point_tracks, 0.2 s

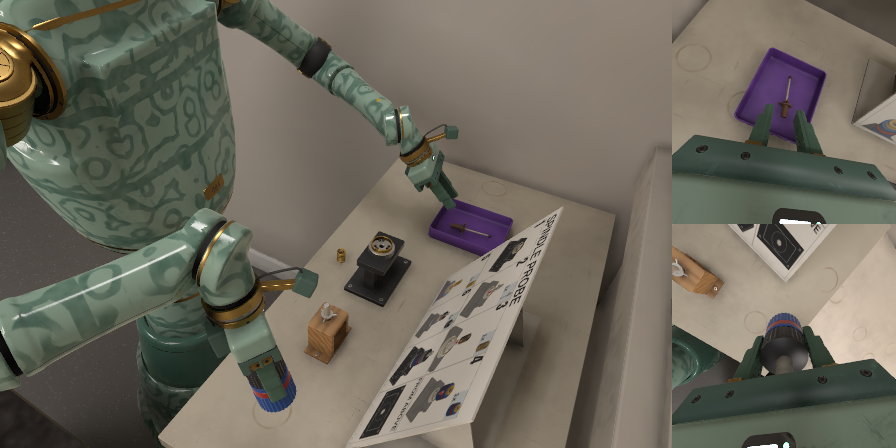R -87 196 627, 21 80 56, 38 46 -80, 52. L 256 -57 1075, 62 70 35, -31 62 -72, 30. Base. Camera 755, 1 -75 -67
0: (238.5, 308.4, 0.561)
1: (261.4, 354.4, 0.656)
2: (276.1, 393.4, 0.599)
10: (419.4, 157.1, 1.034)
11: (447.8, 204.1, 1.057)
12: (450.9, 191.0, 1.093)
base: (0.000, 0.000, 0.000)

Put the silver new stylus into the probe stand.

0: (238.3, 308.1, 0.560)
1: (262.2, 356.6, 0.652)
2: (274.8, 390.1, 0.602)
10: (418.3, 157.2, 1.027)
11: (446.4, 204.8, 1.051)
12: (449.4, 191.7, 1.087)
